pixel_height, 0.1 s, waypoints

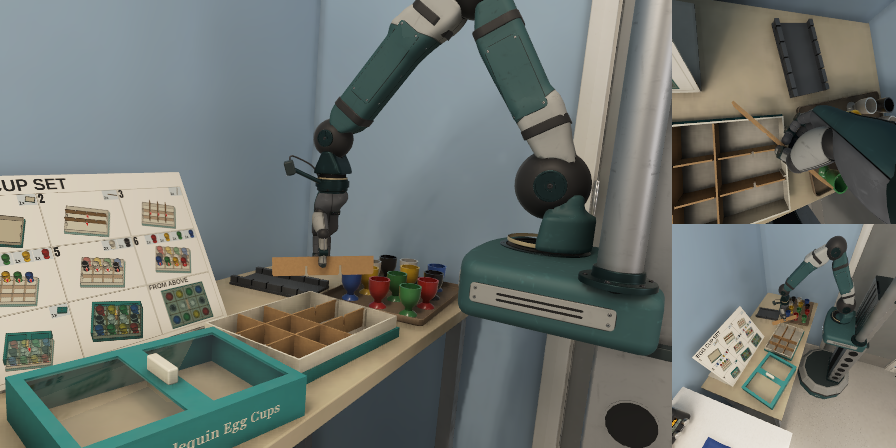R -7 238 984, 9 79 -61, -7 62 78, 0, tips 18 53 118, 22 64 105, 6 66 109. Base. Camera 354, 1 16 99, 100 -6 0

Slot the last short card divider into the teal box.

R323267109501524499500t502511493i500499500m500498500 B500500499
